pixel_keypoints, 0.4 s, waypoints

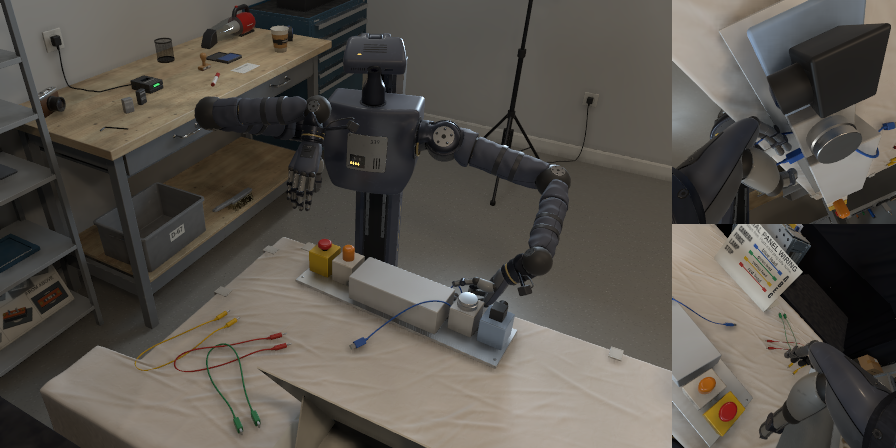R -63 -76 1565, 0 83 55, -27 53 -80, 96, tips 15 -12 123, 21 106 124, 4 106 125, -13 107 122, -28 104 102. L 323 177 1584, -95 -7 29, -10 -85 -51, 27, tips 15 -26 124, 23 -67 125, 7 -68 125, -10 -40 66, -21 -39 59. Base. Camera 1081, 0 -83 -55

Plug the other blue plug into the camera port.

R474394500 L676564488628553498630572494t500500500i500500500m500500500r500500500l500500499 B500500500
